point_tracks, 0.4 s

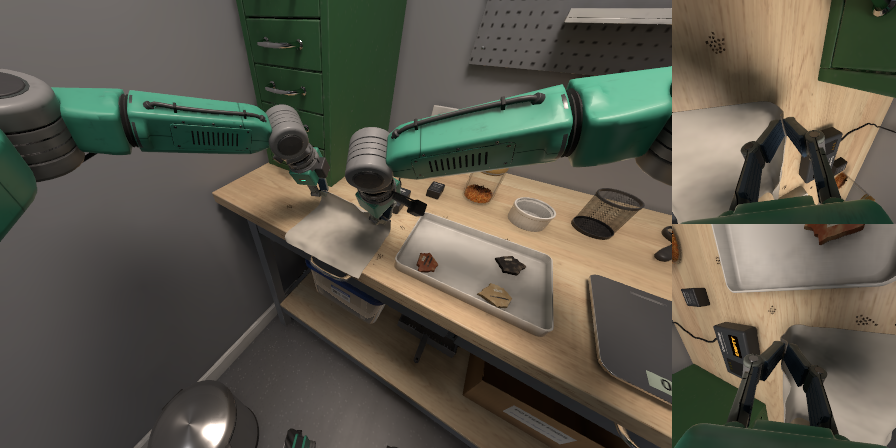R 113 -17 566, 28 38 88, -69 72 -9, 3. L -35 -90 643, 28 38 88, 25 -91 31, 3. Base. Head 8 41. Camera 421, 0 -75 -67
0: (376.8, 190.3, 0.460)
1: (386.3, 212.2, 0.567)
2: (379.8, 219.1, 0.565)
10: (304.5, 162.5, 0.537)
11: (323.0, 185.8, 0.647)
12: (320.7, 193.2, 0.640)
base: (0.000, 0.000, 0.000)
head: (0.132, 0.724)

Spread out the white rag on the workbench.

0: (361.1, 209.9, 0.435)
1: (375.7, 225.6, 0.543)
2: (369.9, 232.3, 0.542)
10: (288.4, 180.2, 0.512)
11: (312.0, 198.4, 0.622)
12: (310.0, 205.7, 0.617)
head: (0.129, 0.722)
